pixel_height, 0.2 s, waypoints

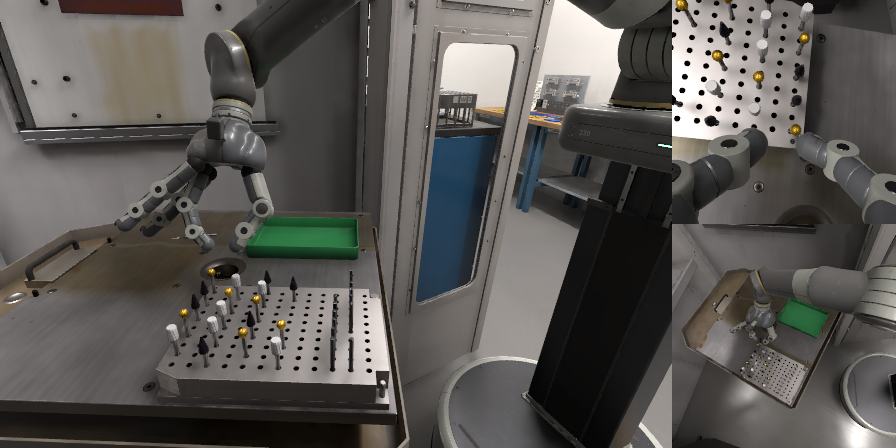R -172 235 469, -6 87 -49, -100 -8 -2, 21, tips 0 -24 175, 30 125 157, 0 20 177, -30 120 161. Base. Camera 359, 0 41 91, 100 0 0

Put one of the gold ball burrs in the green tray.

R212242119499506500504t500499501i500500500m500502501r500504496 B501500500
